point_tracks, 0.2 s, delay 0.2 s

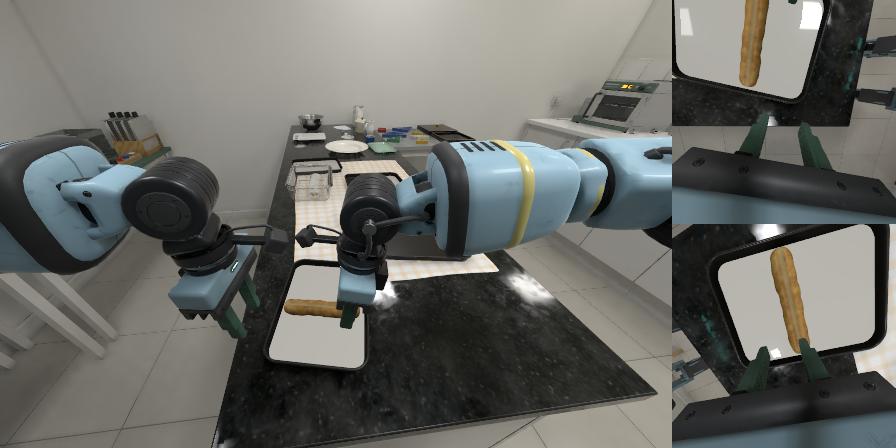R 20 149 396, -11 81 58, 10 -57 82, 41. L -143 143 351, 11 82 56, -10 57 -82, 42. Base. Head 0 35. Camera 407, 0 -82 -57
0: (357.7, 258.7, 0.326)
1: (345.5, 323.6, 0.371)
2: (347.5, 293.0, 0.421)
10: (212.0, 257.9, 0.284)
11: (234.7, 333.3, 0.326)
12: (251.9, 297.5, 0.376)
base: (0.000, 0.000, 0.000)
head: (0.002, 0.612)

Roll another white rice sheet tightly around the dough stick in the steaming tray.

0: (364.0, 273.6, 0.310)
1: (350.0, 339.6, 0.355)
2: (351.5, 305.8, 0.405)
10: (237.7, 273.0, 0.304)
11: (256.9, 342.3, 0.345)
12: (270.1, 307.1, 0.396)
